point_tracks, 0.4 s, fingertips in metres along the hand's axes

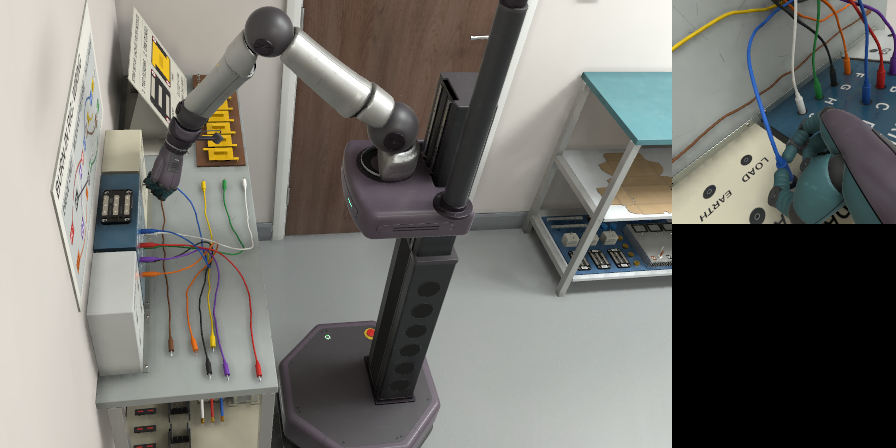R -468 -98 1738, -73 27 63, 13 96 -26, 2, tips 18 35 106, 18 57 107, 6 45 63, -10 43 56, -22 42 51. Base. Camera 1295, 11 -72 -68
0: (178.9, 169.6, 1.662)
1: (151.3, 180.8, 1.741)
2: (151.7, 188.7, 1.735)
3 thumb: (0.018, 0.035, 0.106)
4 index: (0.018, 0.057, 0.107)
5 middle: (0.006, 0.045, 0.063)
6 ring: (-0.010, 0.043, 0.056)
7 little: (-0.022, 0.042, 0.051)
base: (0.000, 0.000, 0.000)

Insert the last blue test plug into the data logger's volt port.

0: (176.0, 169.4, 1.661)
1: (148.5, 180.8, 1.739)
2: (148.9, 188.2, 1.734)
3 thumb: (0.019, 0.055, 0.094)
4 index: (0.023, 0.039, 0.095)
5 middle: (0.006, 0.045, 0.062)
